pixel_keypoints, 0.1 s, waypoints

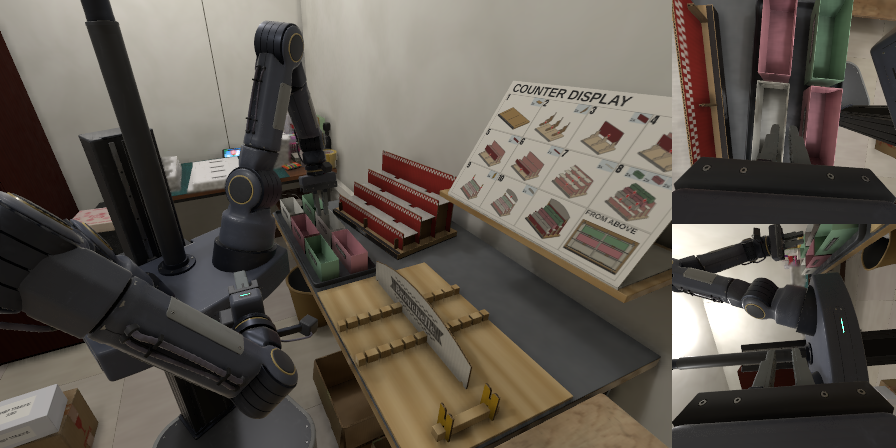R -176 112 638, -36 -43 83, 3 88 47, 22. L -44 -41 1103, 13 96 24, -93 21 -31, 13. Base. Camera 585, -4 -88 -47

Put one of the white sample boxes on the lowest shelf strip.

R417653500404574500409601500 L481442517482497517490494516 B500500499
